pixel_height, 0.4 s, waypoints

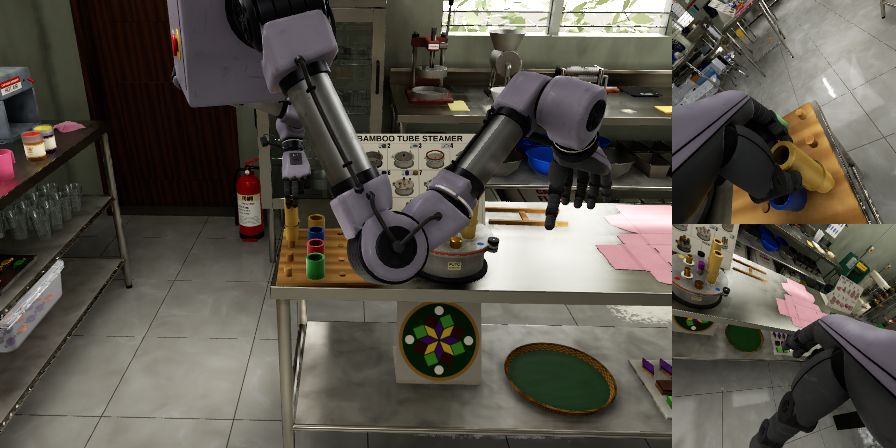R 375 392 888, 0 100 0, 60 0 80, 96, tips 15 -12 123, 26 105 124, 5 106 125, -16 106 122, -40 102 103. L -126 649 1534, 0 100 0, -15 0 99, 29, tips 15 -26 124, 23 -70 125, 5 -69 125, -12 -42 56, -27 -39 51. Base. Camera 806, 0 43 90, 100 0 0

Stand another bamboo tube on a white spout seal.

R561210413t500500500i500500500r500500500 L310187202499494500485t501490498i500505499m500505499r500499499l500499500 B500500500
